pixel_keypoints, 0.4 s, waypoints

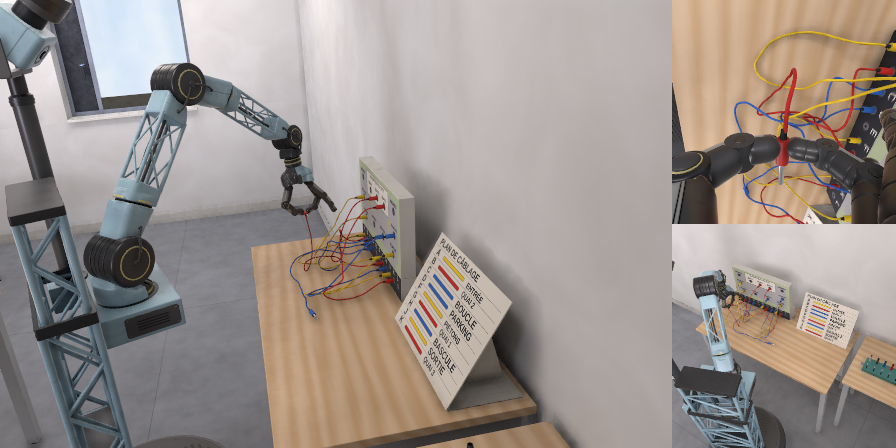R -110 -40 1964, 22 93 30, 94 -28 19, 5, tips 0 -16 158, 30 104 172, 0 13 160, -30 98 175. Base. Camera 888, -7 -93 -37

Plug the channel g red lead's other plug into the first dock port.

R479424492486470495489468498t500512492i500494503m500479487r500496501
